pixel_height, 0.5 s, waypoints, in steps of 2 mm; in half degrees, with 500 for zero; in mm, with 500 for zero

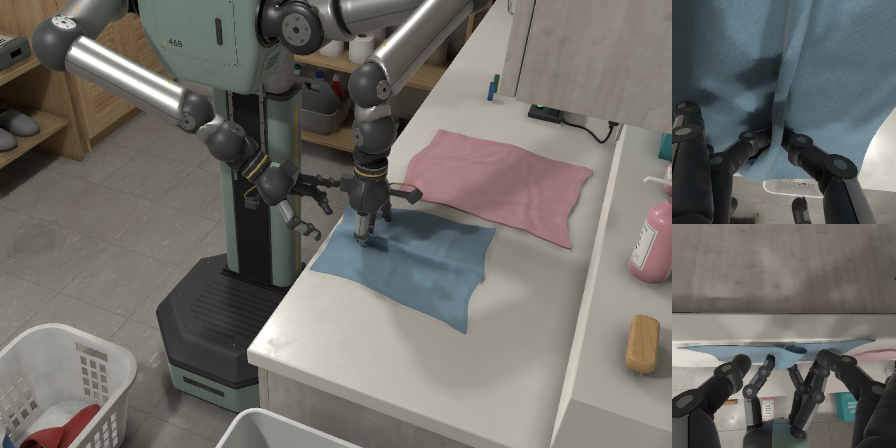R -6 832 1067, 76 61 -21, 26 2 97, 63, tips 0 -41 145, 23 102 129, 0 40 147, -23 101 131. L 82 838 1021, -1 100 -2, -32 -2 -95, 0, tips 0 3 145, 23 -84 143, 0 -14 146, -23 -78 145. Camera 1759, 2 62 79, 100 -3 0

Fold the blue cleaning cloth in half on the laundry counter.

R313220462499499505501t500500500i500500500r500503497 L364240457500499500500t500477486i500496497m500532482r500500500
